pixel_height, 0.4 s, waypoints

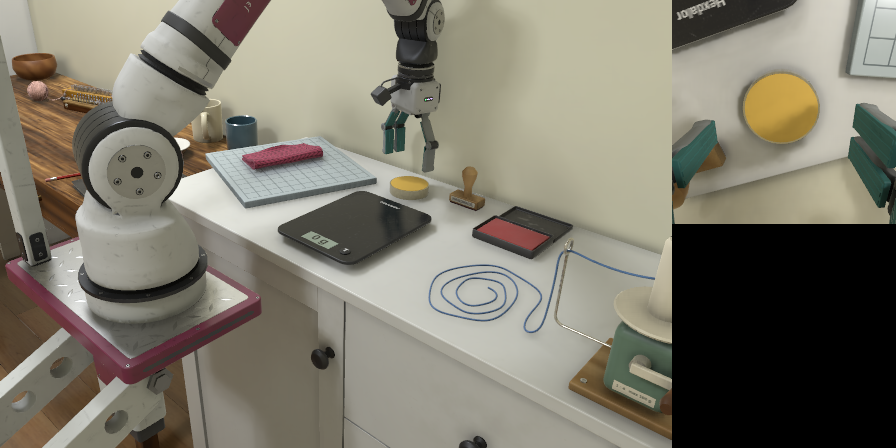R 140 423 1102, 0 100 0, -48 0 88, 98. Camera 494, 0 46 89, 100 0 0

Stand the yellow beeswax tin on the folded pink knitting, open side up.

R409176030500500500500
